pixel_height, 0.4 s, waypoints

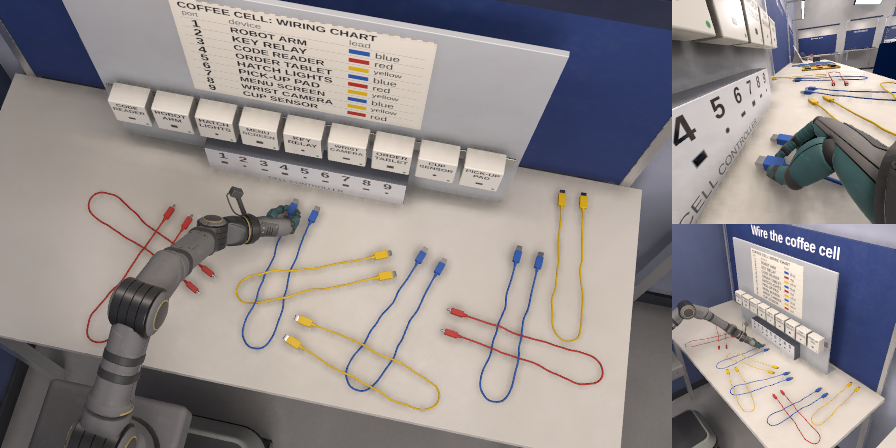R -99 1740 716, 31 64 70, 91 0 -40, 4, tips 13 27 104, 13 49 106, 5 37 56. Base. Camera 1755, 0 93 37, 100 0 0

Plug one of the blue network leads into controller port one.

R262202070500492499496t501512496i502488495m500501497 B500500500
